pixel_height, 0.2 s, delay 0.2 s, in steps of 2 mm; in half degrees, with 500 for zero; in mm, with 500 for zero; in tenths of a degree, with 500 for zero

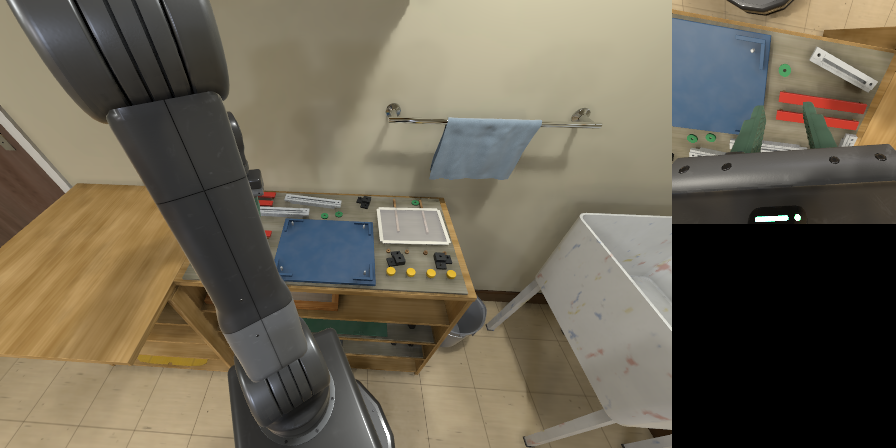R -230 486 505, 0 100 0, -98 0 -18, 40. Base. Camera 1486, 0 72 70, 100 0 0

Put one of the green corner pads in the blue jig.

R255240446500522500500 B500500500
